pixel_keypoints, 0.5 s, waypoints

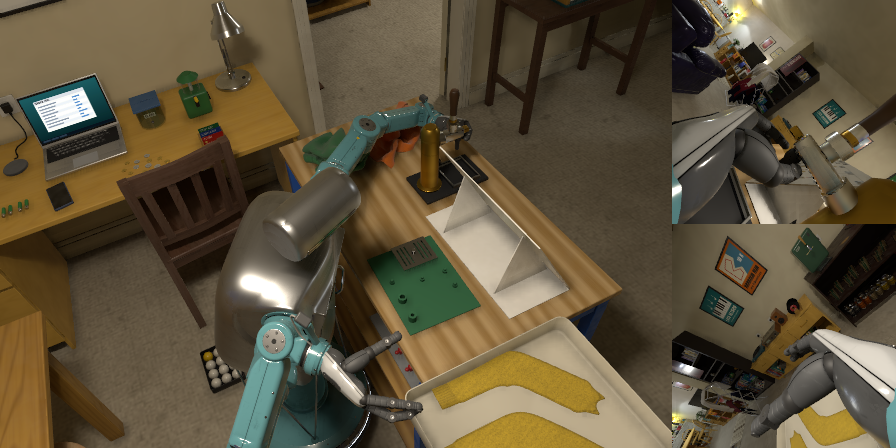R 114 244 870, 97 -22 5, 22 87 -44, 96, tips 15 -12 123, 21 106 124, 4 106 125. L 381 -267 1635, -10 63 -77, -99 1 13, 16, tips 15 -24 124, 16 -69 125, 7 -43 72. Base. Camera 1223, -11 -67 -73

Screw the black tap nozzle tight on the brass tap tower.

R497744500 L622342497613370500629370497t500500500i500500500m500500502 B500500500
